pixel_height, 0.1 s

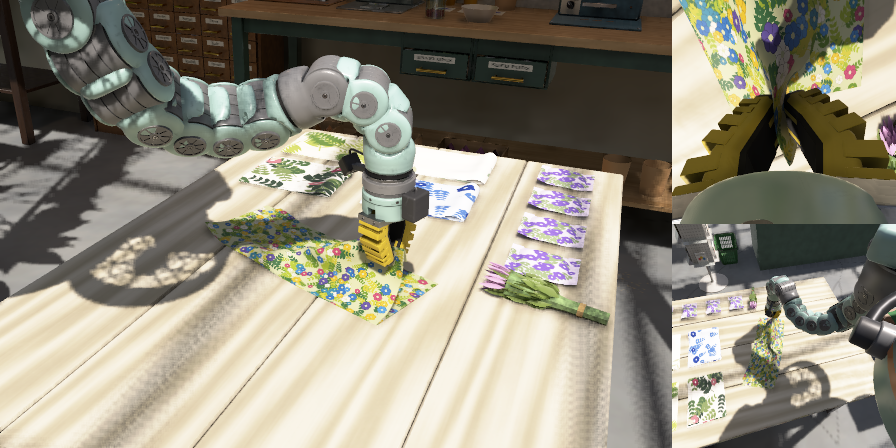R 79 436 811, 4 100 6, 70 -7 71, 1. Camera 513, 1 44 90, 100 -2 0

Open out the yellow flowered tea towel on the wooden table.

R387250077500500500501
